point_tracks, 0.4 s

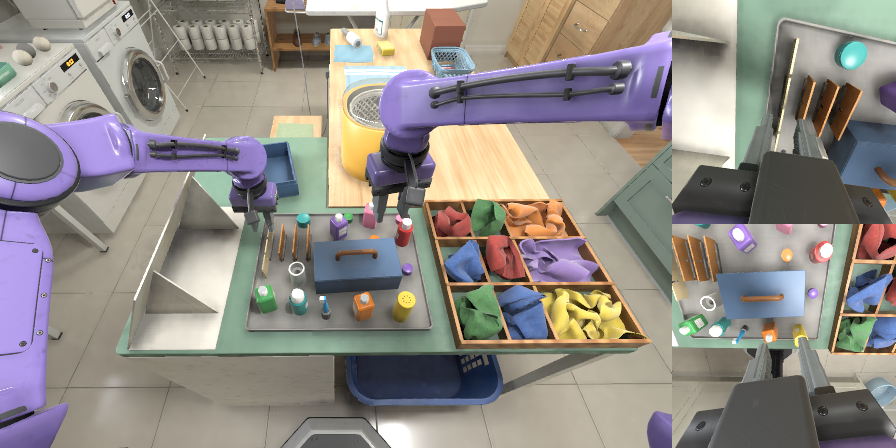R 99 -24 552, 0 61 79, 98 -17 13, 35. L -179 2 745, 0 62 79, 100 -1 0, 28. Base. Head 0 52. Camera 703, 0 -62 -79
0: (400.4, 158.5, 0.458)
1: (374.9, 212.4, 0.549)
2: (403.7, 207.5, 0.556)
10: (251.3, 189.2, 0.651)
11: (271.9, 223.6, 0.745)
12: (252.3, 223.7, 0.745)
base: (0.000, 0.000, 0.000)
head: (0.001, 0.907)

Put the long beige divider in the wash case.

0: (400.5, 158.6, 0.457)
1: (374.9, 212.5, 0.549)
2: (403.7, 207.5, 0.556)
10: (251.8, 191.5, 0.656)
11: (272.2, 225.2, 0.751)
12: (252.7, 225.3, 0.751)
